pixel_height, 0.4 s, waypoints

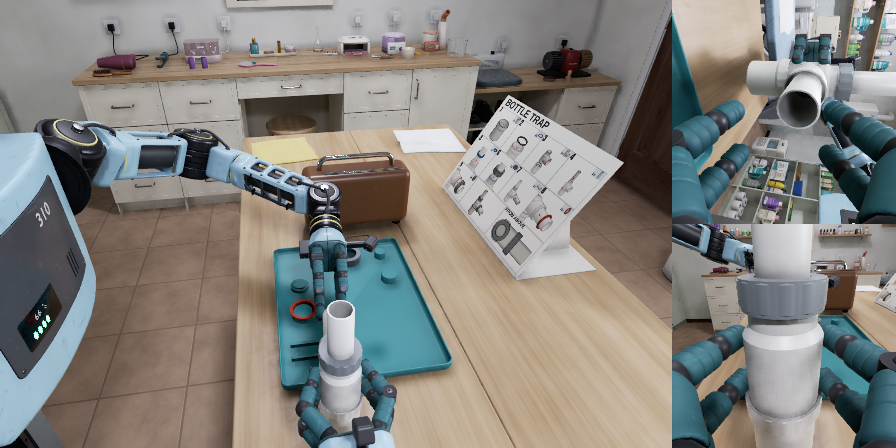R 4 468 341, -17 0 99, 99 1 17, 46, tips 19 -32 130, 19 31 131, -19 31 131, -19 -32 131. L -10 474 500, 7 21 -98, 0 -98 -21, 54, tips 19 35 131, 19 -35 131, -19 -35 131, -19 35 131. Base. Camera 608, 0 55 83, 100 1 0

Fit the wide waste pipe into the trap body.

R340381140500500500485t500523494i500466486m500466486r500535487 L319293111555497511499t500500500i500499500m500500500r500500500 B500500500
